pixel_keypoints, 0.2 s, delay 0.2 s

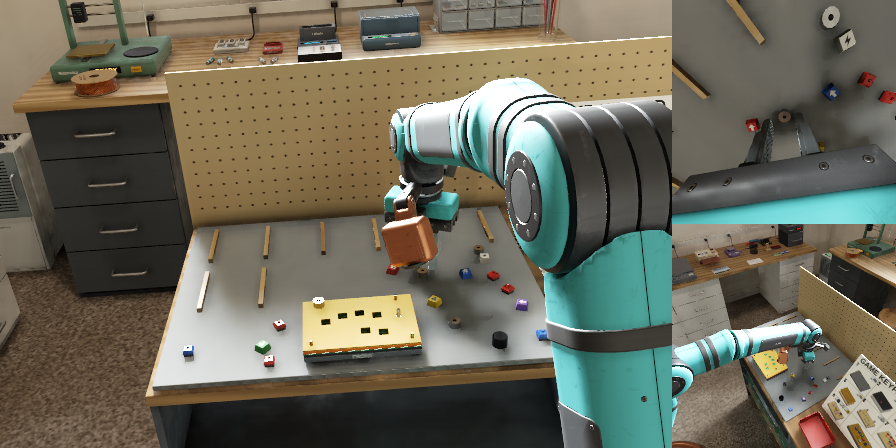R 143 59 1171, 6 87 49, 92 14 -37, 30. Base. Camera 1412, -6 -87 -49

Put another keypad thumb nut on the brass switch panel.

R585457502571549500599553503 B500500500
